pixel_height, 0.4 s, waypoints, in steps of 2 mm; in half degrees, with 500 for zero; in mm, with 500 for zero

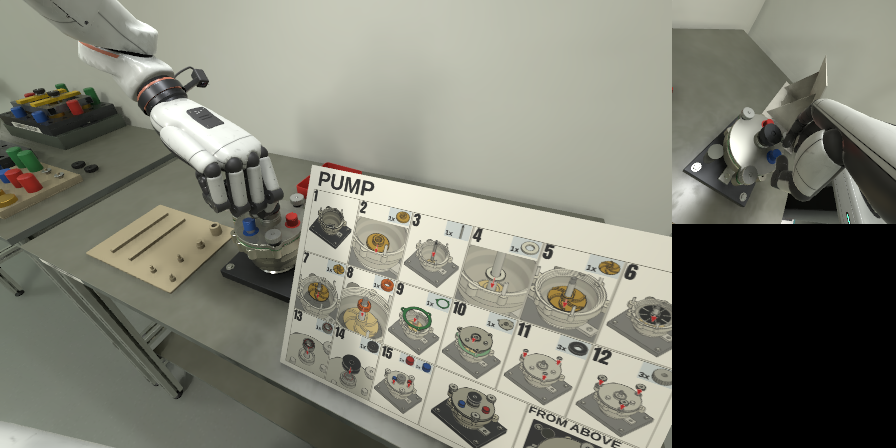R -167 310 408, 0 99 -14, 92 -5 -39, 6, tips 25 46 155, 25 87 157, 9 61 105, -14 57 94, -30 56 84. Camera 1321, -3 63 78, 100 5 0

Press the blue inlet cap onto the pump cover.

R244217505500500500494t500506500i501492500m500500501r500500500l500500500
